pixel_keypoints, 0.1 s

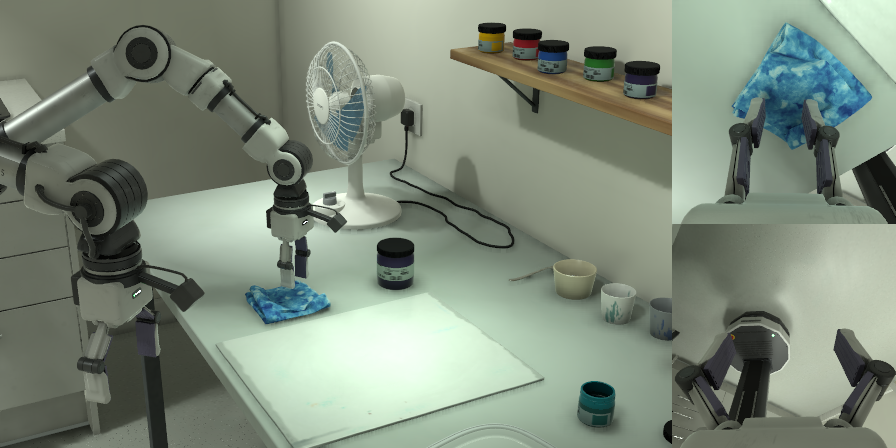R -241 174 1097, 1 93 37, -33 35 -87, 96. L -76 94 1783, 2 93 38, -48 34 -81, 38. Camera 806, -2 -93 -37

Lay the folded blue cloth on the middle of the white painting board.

R280584500315690500262765500 L455487495453586494461568495
